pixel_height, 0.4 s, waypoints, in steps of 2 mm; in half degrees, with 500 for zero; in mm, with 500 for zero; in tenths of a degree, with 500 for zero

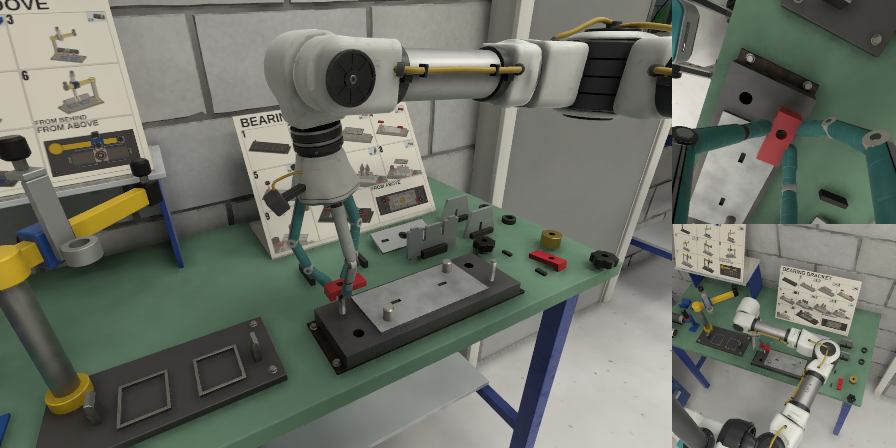R -12 323 445, 7 100 6, -36 -3 93, 24, tips 0 -20 200, 15 11 200, -10 13 202. Base. Camera 1225, -3 46 89, 100 6 0

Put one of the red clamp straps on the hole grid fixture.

R339284448500500501485t500514496i493488496m502493499 B500500500
